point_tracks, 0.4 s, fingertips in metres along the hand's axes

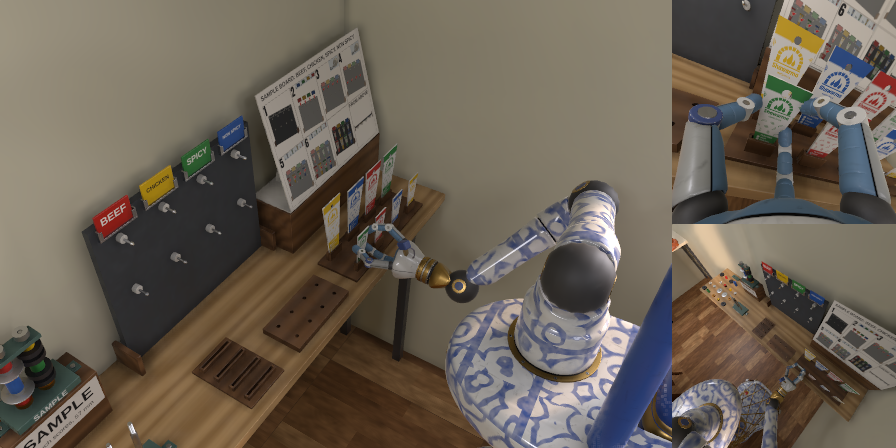R 71 43 1485, -84 -38 39, 54 -46 70, 44, tips 0 -35 146, 23 15 145, -23 15 146. Base. Camera 1088, 0 -76 -65
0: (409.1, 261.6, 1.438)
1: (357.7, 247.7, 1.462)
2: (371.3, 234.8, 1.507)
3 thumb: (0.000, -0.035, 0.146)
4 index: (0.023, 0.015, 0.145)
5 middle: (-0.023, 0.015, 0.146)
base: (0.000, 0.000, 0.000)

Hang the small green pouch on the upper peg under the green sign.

0: (409.7, 257.7, 1.428)
1: (359.6, 242.2, 1.458)
2: (370.1, 232.3, 1.492)
3 thumb: (0.000, -0.029, 0.145)
4 index: (0.022, 0.010, 0.144)
5 middle: (-0.022, 0.011, 0.145)
